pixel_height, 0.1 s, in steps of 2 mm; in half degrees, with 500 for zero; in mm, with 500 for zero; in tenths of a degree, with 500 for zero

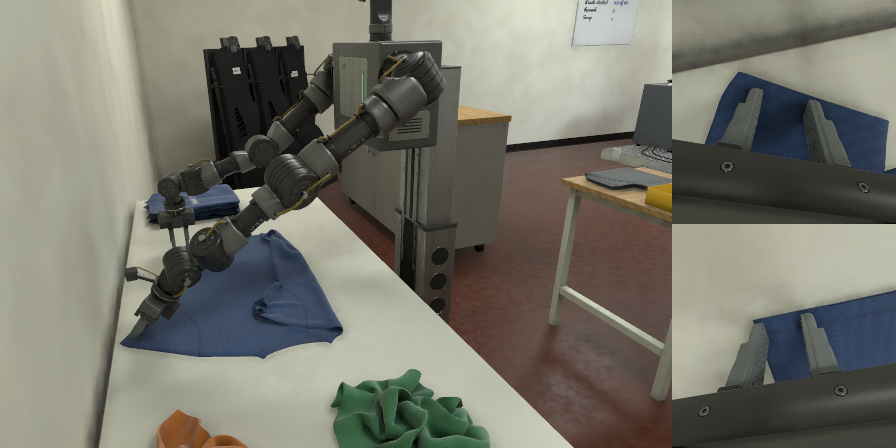R -537 631 1451, 0 100 0, 95 0 33, 32. L -480 628 955, -61 79 8, 12 0 99, 40. Base. Camera 1446, -1 36 93, 100 2 0

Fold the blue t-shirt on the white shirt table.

R181245406500500500490 L140327409500500500490 B500500500
